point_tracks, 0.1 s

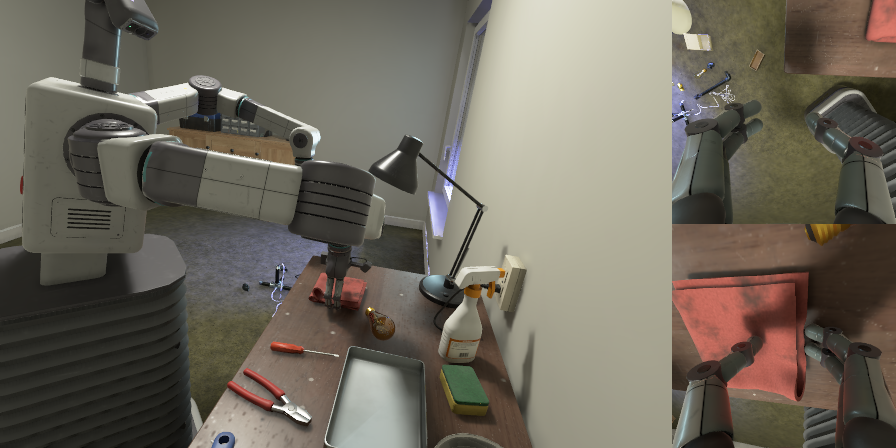R 1 193 958, -5 87 50, -23 48 -85, 47, tips 0 -32 146, 12 31 147, -12 31 147. L -105 -42 1188, -2 94 33, -22 32 -92, 48, tips 0 33 145, 12 -33 147, -12 -32 147. Camera 1297, 9 -93 -35
0: (337.9, 258.6, 0.898)
1: (338.3, 287.3, 0.987)
2: (332.6, 303.4, 0.930)
3: (0.000, -0.032, 0.146)
4: (0.012, 0.031, 0.147)
5: (-0.012, 0.031, 0.147)
10: (303.1, 174.8, 1.149)
11: (300.2, 213.4, 1.157)
12: (306.3, 207.6, 1.220)
13: (0.000, 0.033, 0.145)
14: (0.012, -0.033, 0.147)
15: (-0.012, -0.032, 0.147)

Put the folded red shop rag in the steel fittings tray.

0: (338.0, 259.1, 0.898)
1: (338.2, 287.8, 0.985)
2: (333.2, 302.1, 0.937)
3: (0.000, -0.027, 0.146)
4: (0.012, 0.025, 0.147)
5: (-0.012, 0.026, 0.147)
13: (0.000, 0.034, 0.145)
